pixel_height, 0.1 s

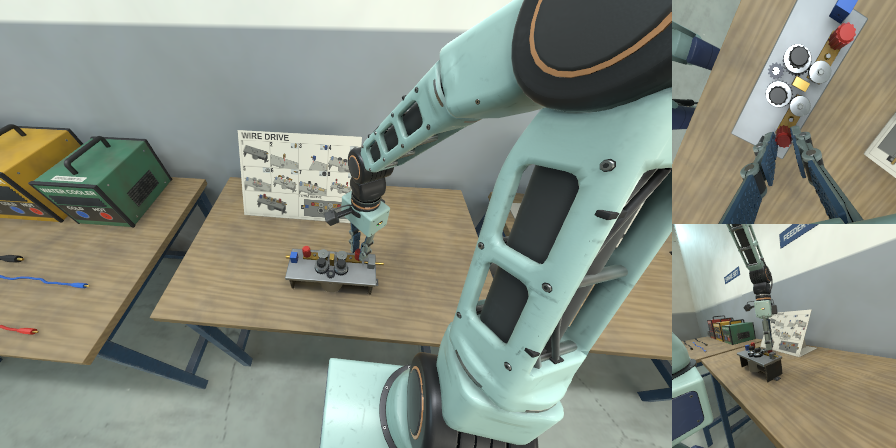R 64 554 378, 0 100 -1, -63 1 78, 22. Base. Camera 693, 0 76 65, 100 0 0

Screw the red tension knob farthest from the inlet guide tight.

R358249139500554500495 B500500500
